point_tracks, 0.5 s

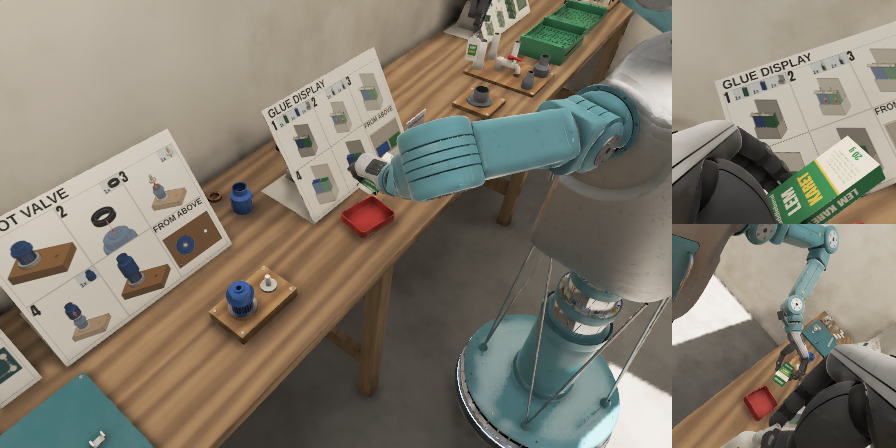R 330 -463 1142, -4 75 66, -49 56 -66, 0, tips 15 38 124, 16 55 125, 6 45 63. L 84 -96 1100, 8 27 96, 80 56 -22, 35, tips 15 -21 124, 21 -70 125, 4 -71 125. Base. Camera 1628, 0 -71 -71
0: (489.5, -32.7, 1.063)
1: (478.2, 22.5, 1.149)
2: (475.6, 25.1, 1.136)
3: (0.015, 0.038, 0.124)
4: (0.016, 0.055, 0.125)
5: (0.006, 0.045, 0.063)
10: (372.4, 159.3, 0.985)
11: (382.6, 186.9, 1.094)
12: (362.7, 173.7, 1.106)
13: (0.015, -0.021, 0.124)
14: (0.021, -0.070, 0.125)
15: (0.004, -0.071, 0.125)
base: (0.000, 0.000, 0.000)

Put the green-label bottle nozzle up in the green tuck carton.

0: (489.5, -32.7, 1.063)
1: (478.2, 22.5, 1.149)
2: (475.6, 25.0, 1.135)
3: (0.015, 0.045, 0.121)
4: (0.017, 0.048, 0.123)
10: (382.7, 141.2, 1.009)
11: (390.8, 165.8, 1.121)
12: (381.1, 152.2, 1.130)
13: (0.017, -0.034, 0.122)
14: (0.021, -0.061, 0.123)
15: (0.004, -0.068, 0.124)
